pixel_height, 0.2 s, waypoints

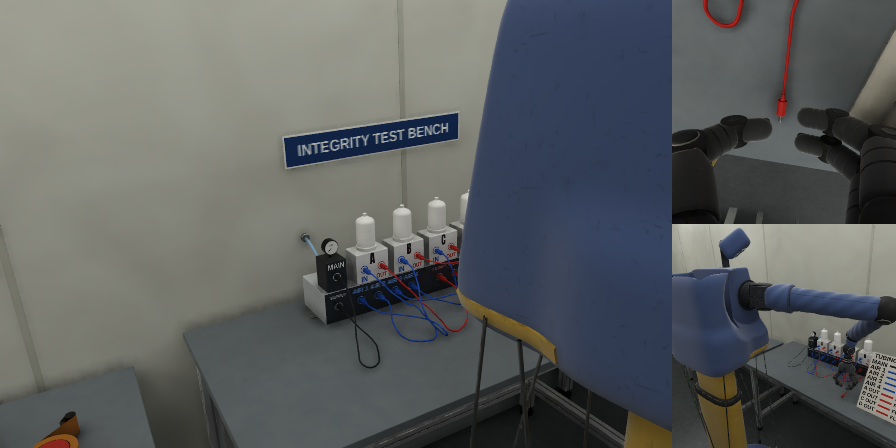R 574 725 1390, 8 99 -12, 81 1 58, 24, tips 0 -24 158, 15 23 160, -15 23 160. Base. Camera 799, -2 32 95, 100 6 0

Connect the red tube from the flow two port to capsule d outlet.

R554297063500500500501t500499501i500500500m500500500 B500500500
